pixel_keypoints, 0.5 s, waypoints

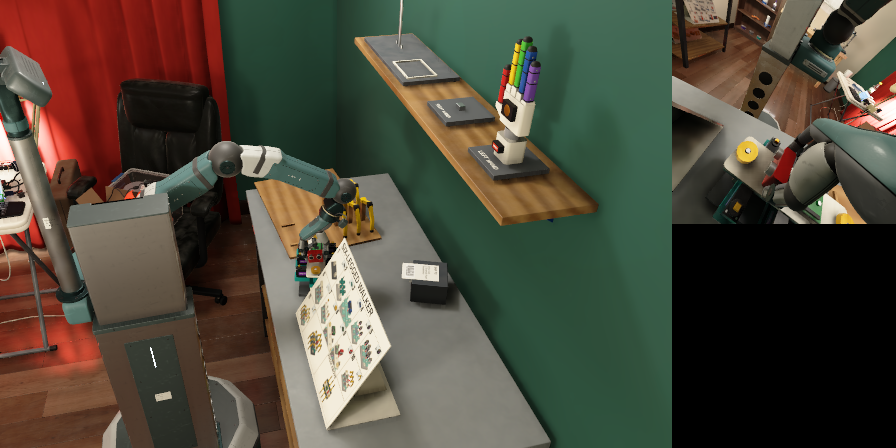R -64 102 1828, 13 87 47, -99 10 8, 25, tips 15 19 125, 14 73 125, 7 45 63. Base. Camera 1258, 0 -81 -58

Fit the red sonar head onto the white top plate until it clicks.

R473499501484548502474549501t503534489i506468489 B500500500
